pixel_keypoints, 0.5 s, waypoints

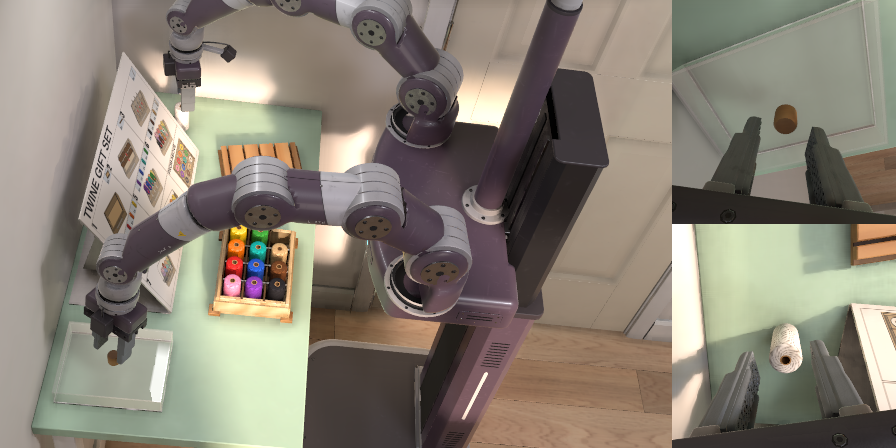R -322 -273 2013, -13 61 78, 23 78 -58, 46. L -387 213 1622, -22 71 67, 84 48 -23, 40. Base. Camera 1522, 13 -62 -77

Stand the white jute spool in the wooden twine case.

R349264512 L281615500
